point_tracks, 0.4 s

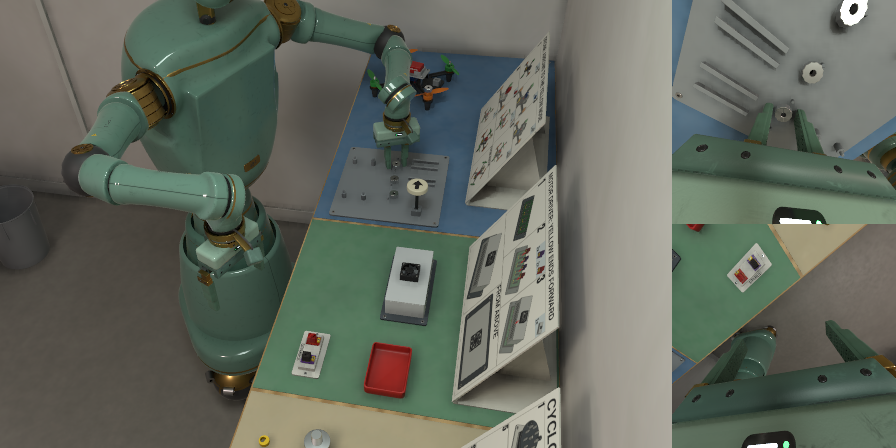R -182 108 1273, 4 73 68, -60 56 -56, 110. L 158 -162 1824, 5 73 68, -98 15 -10, 31. Base. Camera 2006, -4 -73 -68
0: (225.9, 234.8, 1.191)
1: (259.4, 260.6, 1.310)
2: (210.9, 304.1, 1.237)
10: (395.6, 123.6, 1.742)
11: (385.6, 162.7, 1.822)
12: (404.5, 159.9, 1.826)
base: (0.000, 0.000, 0.000)

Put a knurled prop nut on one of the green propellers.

0: (225.9, 234.7, 1.191)
1: (259.4, 260.6, 1.310)
2: (210.9, 304.1, 1.237)
10: (395.5, 123.6, 1.742)
11: (386.5, 162.7, 1.822)
12: (403.6, 160.1, 1.826)
